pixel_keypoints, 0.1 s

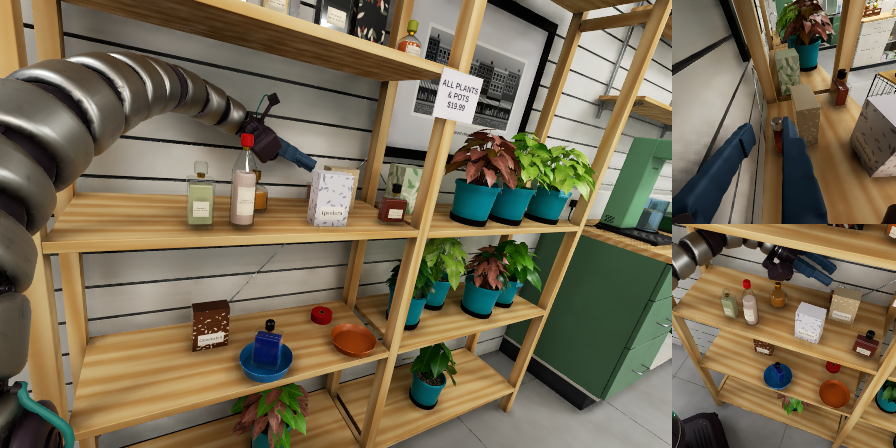R -73 -166 912, 74 38 56, 45 34 -83, 50. Camera 1200, 15 -94 -30

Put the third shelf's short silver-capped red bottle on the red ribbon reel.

R445385517475414516485421517
